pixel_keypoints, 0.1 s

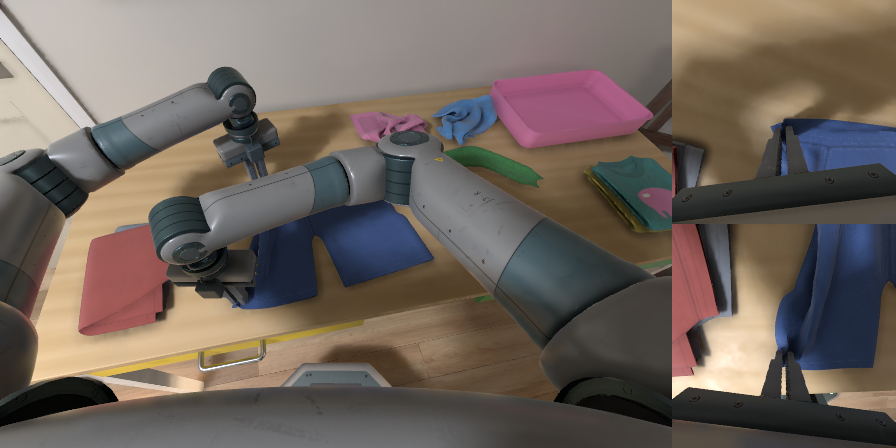R -197 149 600, 0 54 84, 100 0 0, 7. L -192 -101 760, 0 54 84, 82 -48 31, 9. Base. Head 0 57. Camera 1360, 0 -54 -84

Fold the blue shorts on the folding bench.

R384573505398609504408608504 L414390504429438502422444505 B500500500
